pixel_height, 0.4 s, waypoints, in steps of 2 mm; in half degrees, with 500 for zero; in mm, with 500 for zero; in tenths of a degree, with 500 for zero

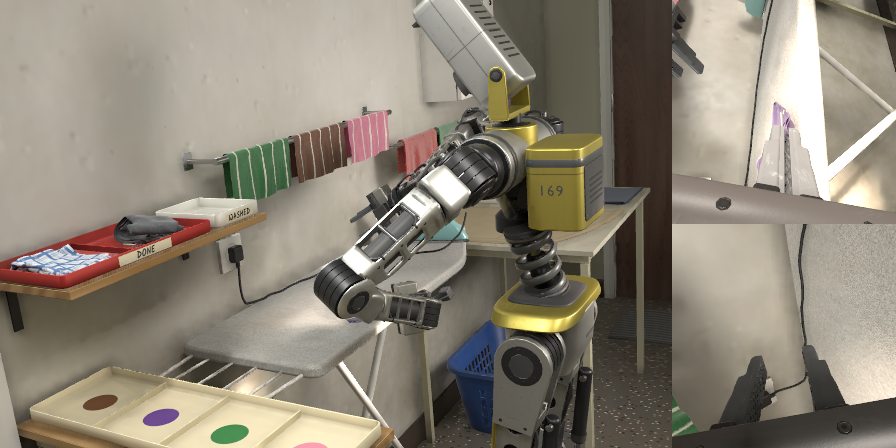R 13 474 1899, -77 50 40, 45 86 -23, 35. L 73 611 1674, -25 23 94, 6 97 -22, 2. Base. Camera 1513, -2 24 97, 99 10 0

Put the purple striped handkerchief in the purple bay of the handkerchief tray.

R359225519500500500500 L390297458500500500498 B500500500
